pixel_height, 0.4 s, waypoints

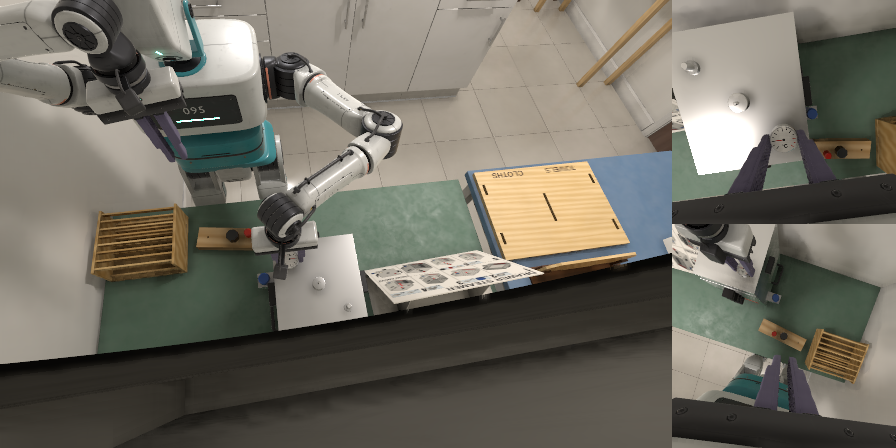R -278 556 377, 6 100 -7, -95 3 -32, 12. L -57 764 227, 0 100 0, -99 0 -15, 43. Base. Camera 1056, 7 92 39, 100 -8 0

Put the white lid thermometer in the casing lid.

R175152501 L288258286500500500490 B500500500
